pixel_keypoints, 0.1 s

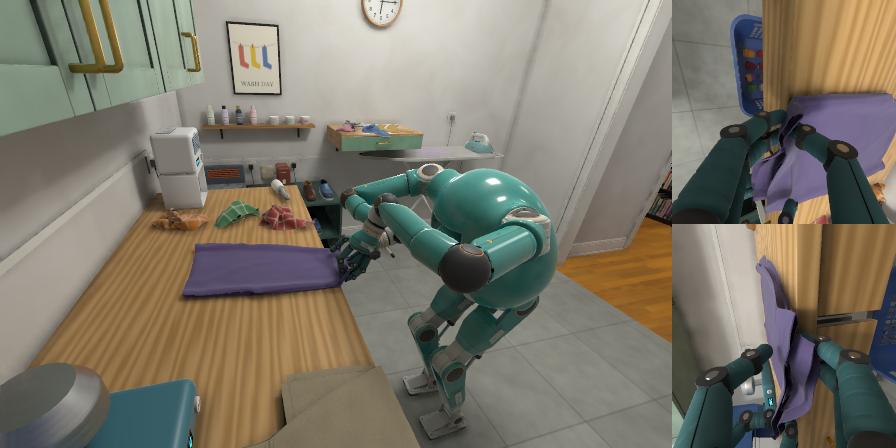R 0 100 997, -95 30 -12, 20 85 49, 25, tips 0 -21 145, 12 21 147, -12 21 147. L 28 147 894, -48 83 28, -84 -34 -42, 0, tips 0 10 146, 12 -5 148, -12 -4 147. Base. Camera 1433, 3 -90 -44

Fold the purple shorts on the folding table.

R533527500498538502500550498t500505500i500494499m500495500 L529523500506571500511574500t500470482i500525486m500521488 B500500500
